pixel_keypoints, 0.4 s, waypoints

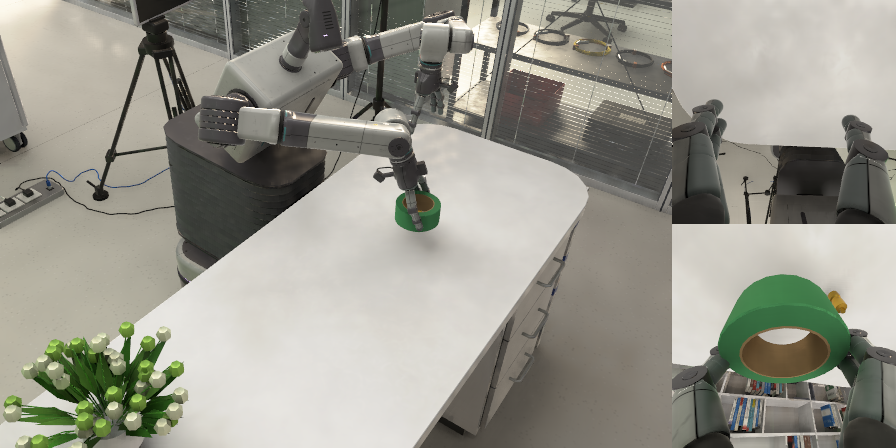R 208 -33 1557, 35 78 53, 20 -61 77, 95, tips 0 -56 146, 12 58 147, -12 53 147. L 250 -296 1794, -2 78 62, -59 49 -64, 126, tips 0 75 145, 12 -74 147, -12 -74 147. Camera 1030, 2 -78 -62

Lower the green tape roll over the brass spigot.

R572397535584473538587439529t500527500i500470499m500474499 L592284500
